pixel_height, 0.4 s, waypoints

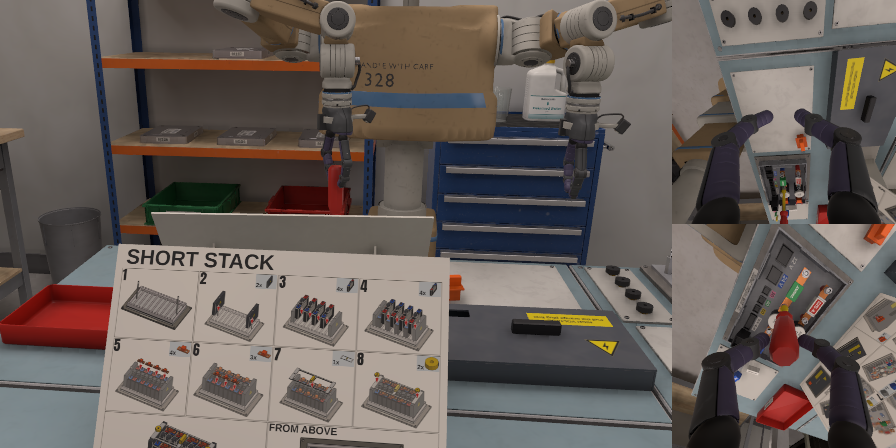R 3 316 1236, 0 100 0, 42 0 -91, 32, tips 0 -25 146, 0 24 146. L 460 312 1153, 0 100 0, -13 0 -99, 24, tips 0 20 146, 0 -20 146. Base. Camera 537, 0 32 95, 100 -1 0

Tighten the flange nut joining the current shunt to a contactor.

R335177221500495500505t500498500i500502500 L570187226500500500501t500500500i500500500 B500500500
